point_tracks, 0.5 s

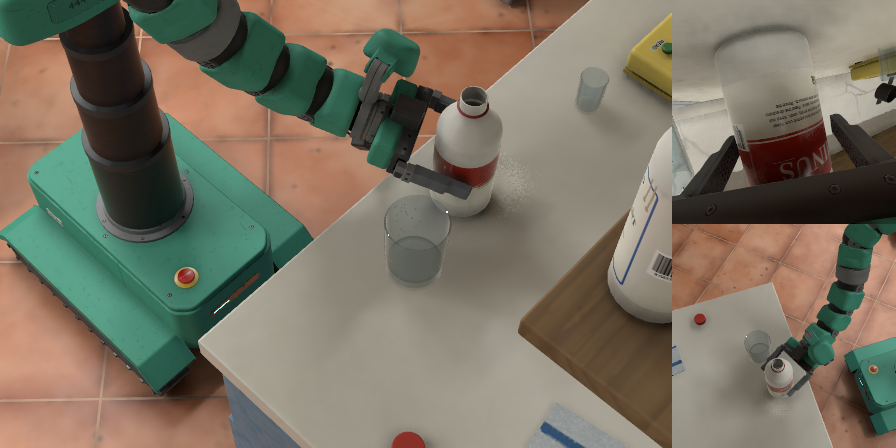R 169 -86 1349, 93 37 1, 31 -80 52, 100. Camera 1171, -1 -55 -84
0: (381.5, 118.7, 1.347)
1: (458.6, 192.0, 1.318)
2: (482.2, 118.6, 1.380)

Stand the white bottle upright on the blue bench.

0: (361.2, 110.7, 1.346)
1: (438.0, 183.9, 1.316)
2: (462.6, 110.6, 1.378)
